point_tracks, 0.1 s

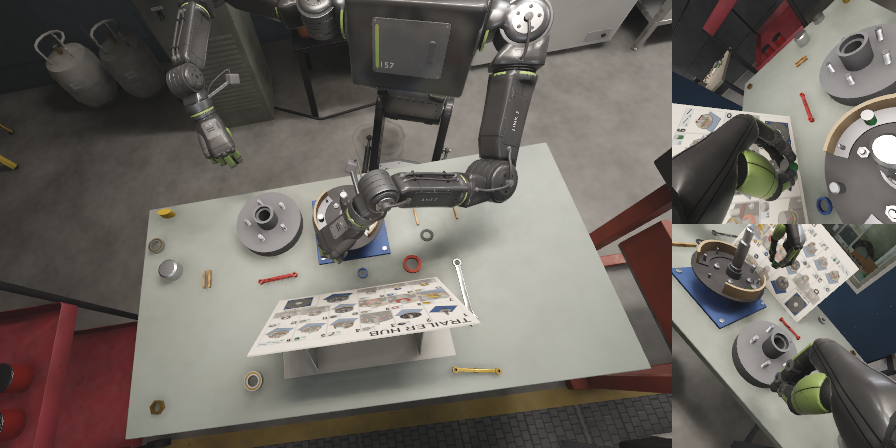R -270 -172 929, 10 41 91, 41 81 -41, 0, tips 15 50 121, 23 47 124, 5 47 123, -10 42 57, -22 41 52. L 7 62 818, 15 50 85, 93 -37 5, 6, tips 15 -34 124, 24 -56 125, 6 -55 125, -10 -43 57, -22 -42 52. Base. Camera 1761, -11 -40 -91
0: (216.6, 130.6, 0.820)
1: (234.1, 156.7, 0.933)
2: (236.2, 162.2, 0.925)
3: (0.015, 0.050, 0.121)
4: (0.023, 0.047, 0.124)
5: (0.005, 0.047, 0.123)
6: (-0.010, 0.042, 0.057)
7: (-0.022, 0.041, 0.052)
10: (329.7, 224.1, 0.715)
11: (343.1, 247.1, 0.818)
12: (332.9, 251.2, 0.817)
13: (0.015, -0.034, 0.124)
14: (0.024, -0.056, 0.125)
15: (0.006, -0.055, 0.125)
16: (-0.010, -0.043, 0.057)
17: (-0.022, -0.042, 0.052)
base: (0.000, 0.000, 0.000)

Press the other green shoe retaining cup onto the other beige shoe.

0: (216.6, 130.7, 0.820)
1: (234.0, 156.8, 0.933)
2: (236.2, 162.3, 0.925)
3: (0.021, 0.081, 0.099)
4: (0.017, 0.029, 0.114)
5: (0.004, 0.031, 0.113)
6: (-0.011, 0.042, 0.057)
7: (-0.021, 0.041, 0.052)
10: (336.3, 210.9, 0.717)
11: (348.6, 234.4, 0.821)
12: (341.8, 239.2, 0.818)
13: (0.016, -0.043, 0.121)
14: (0.023, -0.051, 0.123)
15: (0.006, -0.051, 0.124)
